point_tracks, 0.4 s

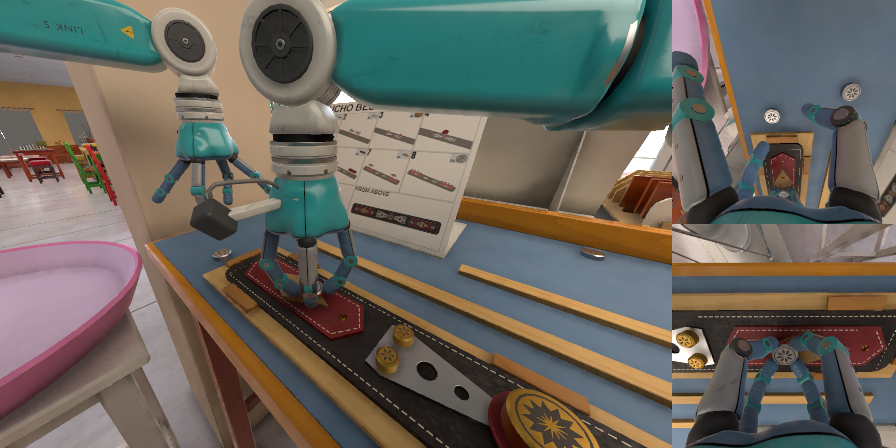R -28 70 257, 0 92 38, -8 -38 92, 25, tips 0 -18 124, 20 0 122, 0 20 124, -19 0 123. L -197 -33 379, 0 92 38, -6 -38 92, 54, tips 0 34 123, 97 0 108, 0 -34 123, -96 0 108. Base. Camera 1059, 0 -92 -38
0: (305.0, 179.6, 0.211)
1: (309.8, 297.2, 0.237)
2: (310.6, 272.5, 0.278)
3: (0.000, -0.018, 0.124)
4: (0.020, 0.000, 0.122)
5: (0.000, 0.020, 0.124)
6: (-0.019, 0.000, 0.123)
10: (202.7, 126.2, 0.333)
11: (227.2, 197.4, 0.413)
12: (208.4, 210.7, 0.345)
13: (0.000, 0.034, 0.123)
14: (0.097, 0.000, 0.108)
15: (0.000, -0.034, 0.123)
16: (-0.096, 0.000, 0.108)
base: (0.000, 0.000, 0.000)

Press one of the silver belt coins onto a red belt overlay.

0: (305.3, 183.6, 0.212)
1: (310.2, 295.5, 0.245)
2: (310.7, 278.7, 0.272)
3: (0.000, -0.014, 0.122)
4: (0.017, 0.001, 0.121)
5: (-0.001, 0.015, 0.122)
6: (-0.015, 0.001, 0.121)
10: (202.7, 126.2, 0.333)
11: (227.2, 197.4, 0.413)
12: (208.4, 210.8, 0.344)
13: (0.000, 0.034, 0.124)
14: (0.096, 0.000, 0.108)
